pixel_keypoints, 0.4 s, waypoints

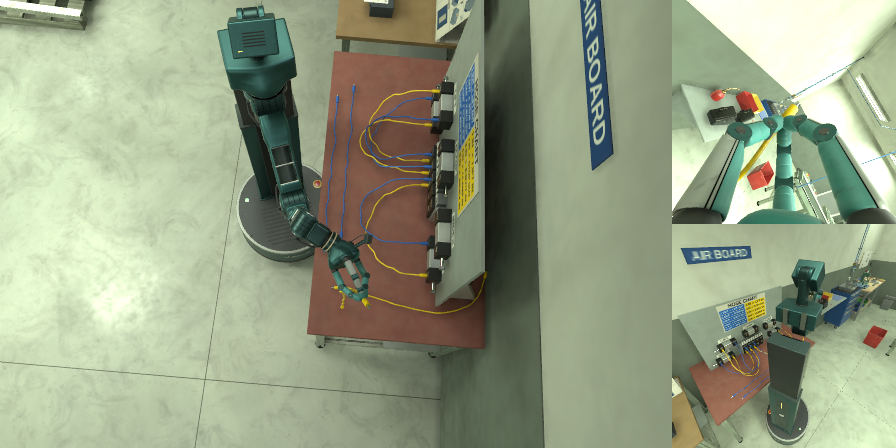R 67 188 1443, 43 85 -30, -78 18 -60, 0, tips 0 -9 154, 6 3 153, -9 5 154. Base. Camera 2122, 3 -30 -95

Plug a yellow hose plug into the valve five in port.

R505545499526601498522603501t500509496i493496496m510494494 B500500500
